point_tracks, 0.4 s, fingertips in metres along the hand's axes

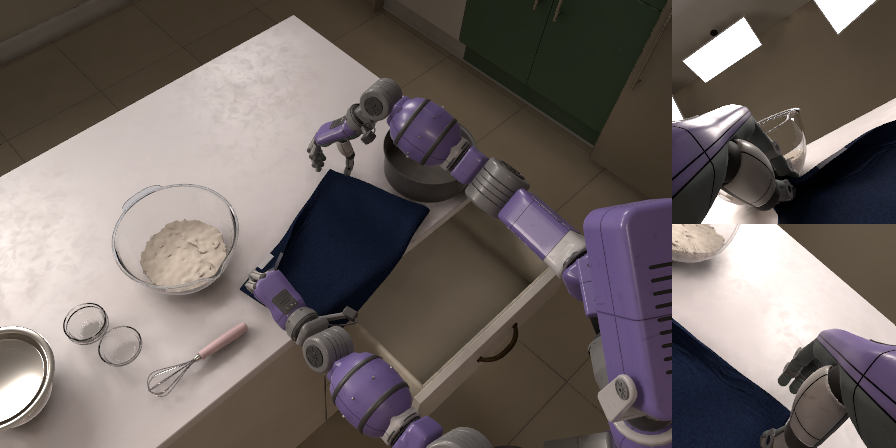R -7 -127 1428, 3 69 72, -95 -21 24, 50, tips 15 14 125, 21 79 126, 4 79 125, -12 80 122. L -145 113 1266, -46 -9 89, 51 79 34, 0, tips 13 -39 124, 22 -50 126, 3 -52 127, -11 -44 120. Camera 2047, 0 -57 -82
0: (329.9, 123.8, 1.342)
1: (346.8, 169.5, 1.420)
2: (317.3, 163.7, 1.437)
3 thumb: (0.015, 0.014, 0.125)
4 index: (0.021, 0.079, 0.126)
5 middle: (0.004, 0.079, 0.125)
6 ring: (-0.012, 0.080, 0.122)
10: (285.6, 290.9, 1.159)
11: (265.0, 283.6, 1.269)
12: (259.4, 276.0, 1.262)
13 thumb: (0.013, -0.039, 0.124)
14 index: (0.022, -0.050, 0.126)
15 middle: (0.003, -0.052, 0.127)
16 ring: (-0.011, -0.044, 0.120)

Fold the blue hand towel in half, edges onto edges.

0: (331.6, 110.7, 1.308)
1: (348.9, 158.3, 1.386)
2: (318.5, 152.4, 1.403)
4 index: (0.021, 0.080, 0.126)
5 middle: (0.004, 0.079, 0.126)
10: (285.6, 290.9, 1.159)
11: (265.0, 283.6, 1.269)
12: (259.4, 276.1, 1.262)
13 thumb: (0.018, -0.066, 0.112)
14 index: (0.019, -0.033, 0.118)
15 middle: (0.005, -0.040, 0.121)
16 ring: (-0.011, -0.043, 0.120)
